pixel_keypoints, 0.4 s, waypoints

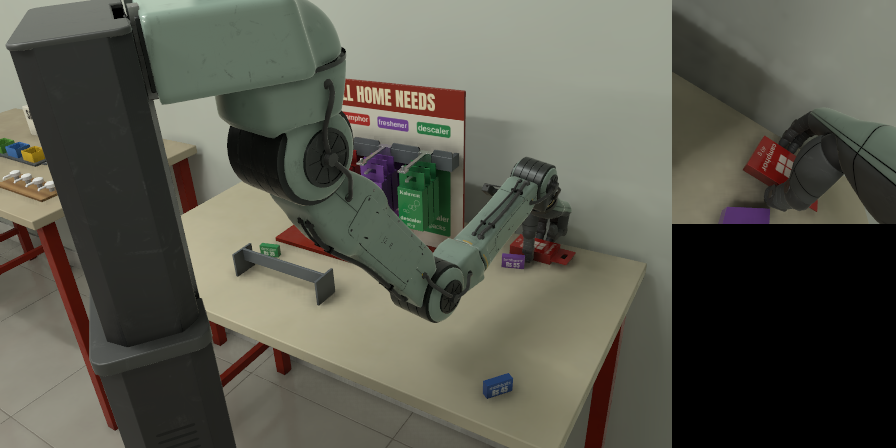R 455 49 1392, 6 85 52, 62 -44 65, 66, tips 20 14 149, 31 99 150, 8 99 150, -13 48 80. Base. Camera 1522, -9 -88 -47

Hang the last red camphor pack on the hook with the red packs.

R705461501692542503705520497t500507500i500492500m500492500r500500499 B500500500
